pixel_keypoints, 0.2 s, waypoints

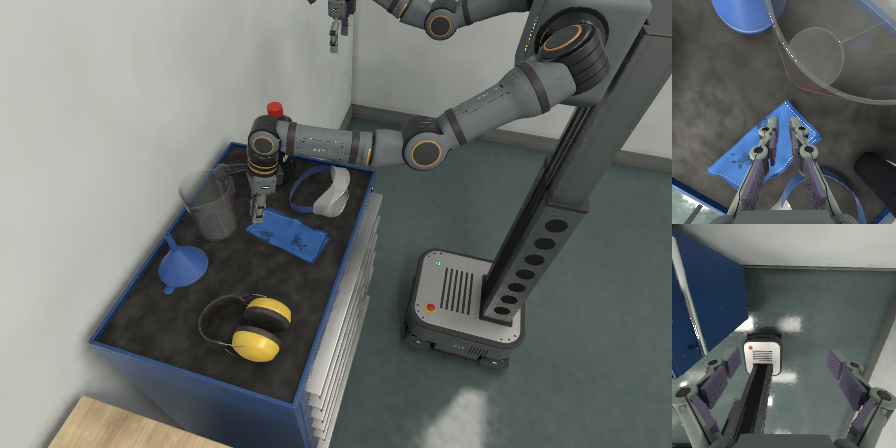R 12 -574 1314, 0 64 77, 29 -74 61, 106. L -194 -27 1010, -22 68 70, -33 -73 60, 14. Camera 1789, 0 -64 -77

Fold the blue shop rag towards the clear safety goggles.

R503172500 L426428499420476499423491499
